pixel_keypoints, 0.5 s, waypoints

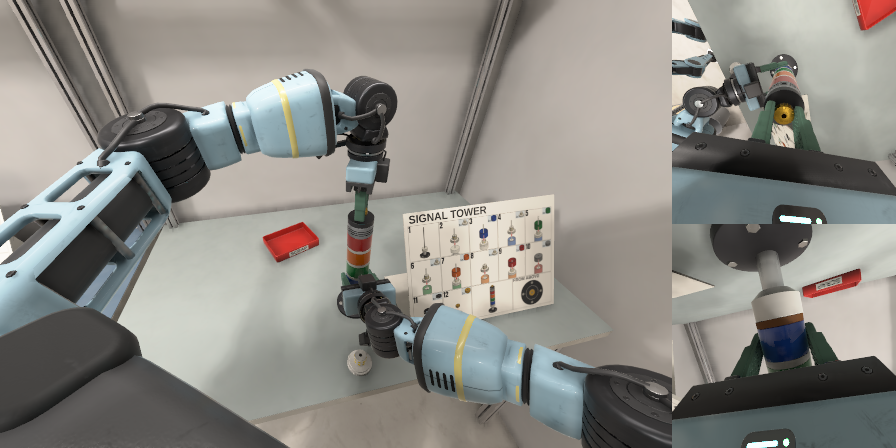R 53 132 676, -19 -29 94, -98 13 -16, 55. L 52 -28 550, 0 79 61, 24 -59 77, 25. Base. Head 25 37. Camera 621, 0 -80 -61

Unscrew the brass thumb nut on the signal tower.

R534615500531572499507579501 L528396499533471495516487501 B500500500 E499500
